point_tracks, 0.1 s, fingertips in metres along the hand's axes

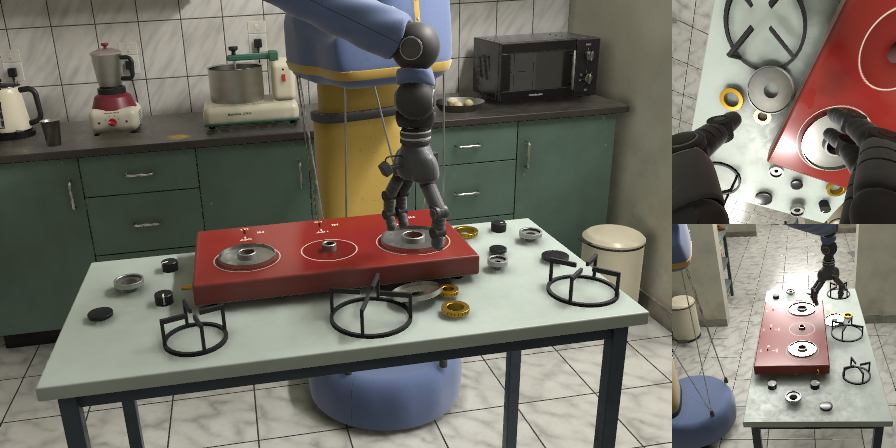R 162 11 1378, 5 94 35, -49 -28 82, 113, tips 0 -69 177, 15 67 178, -15 67 178. Base. Camera 632, -5 -94 -34
0: (414.8, 171.1, 1.336)
1: (435.5, 238.4, 1.323)
2: (396.5, 219.2, 1.433)
3 thumb: (0.000, -0.069, 0.177)
4 index: (0.015, 0.067, 0.178)
5 middle: (-0.015, 0.067, 0.178)
base: (0.000, 0.000, 0.000)

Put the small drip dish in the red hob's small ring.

0: (414.4, 172.2, 1.331)
1: (440.0, 238.2, 1.322)
2: (392.0, 222.0, 1.421)
4 index: (0.015, 0.068, 0.178)
base: (0.000, 0.000, -0.001)
